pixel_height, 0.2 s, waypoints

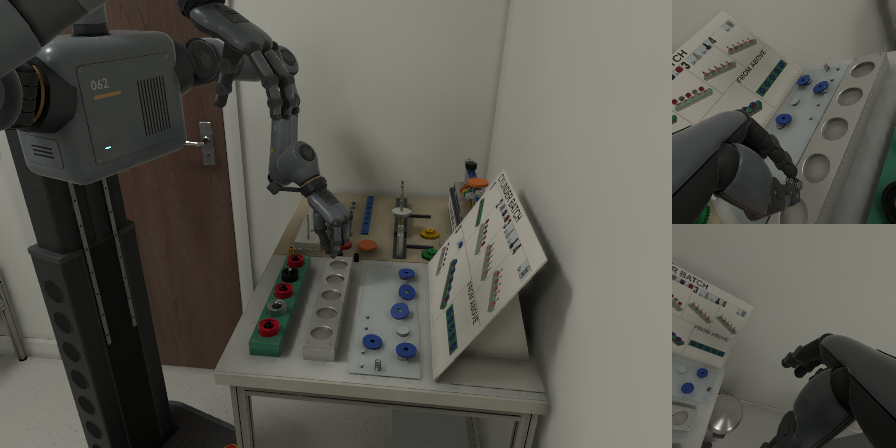R -119 156 730, 0 100 0, 89 0 -46, 96, tips 17 -13 122, 29 106 123, 6 107 125, -18 107 121. L -10 557 1027, 5 100 -5, -75 7 66, 0, tips 16 -34 124, 24 -57 125, 6 -43 70, -13 -41 61. Base. Camera 645, 0 43 90, 100 0 0

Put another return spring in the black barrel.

R253102489500500500500t500500500 L311251088500500500500t501495499i500504498m500500501r500500500 B500500500
